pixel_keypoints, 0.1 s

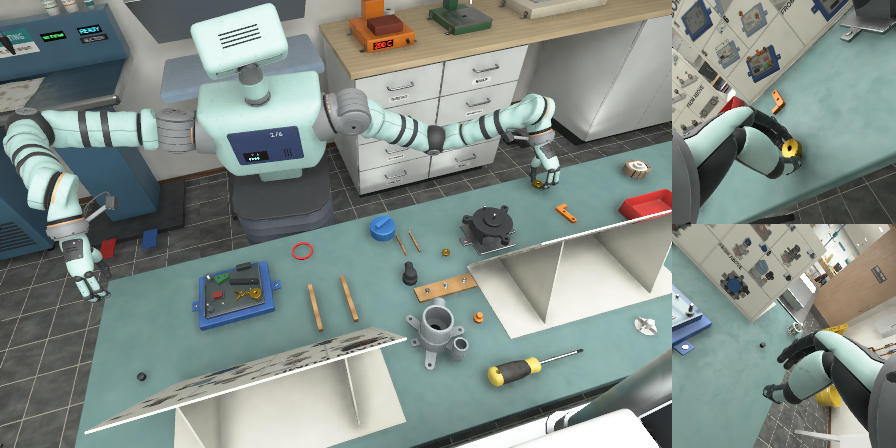R -469 122 732, 8 67 74, 25 70 -66, 35, tips 12 16 105, 18 63 105, 3 63 106. L 575 -117 1023, 8 67 74, -44 -64 63, 19, tips 12 -22 104, 18 -56 105, 3 -53 105. Base. Camera 738, -8 -67 -74

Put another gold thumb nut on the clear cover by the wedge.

R233535500272574497268604503t500500500i500500500m500500500 L715385499696435494703441504t501491499i500507499m500503499 B500500500
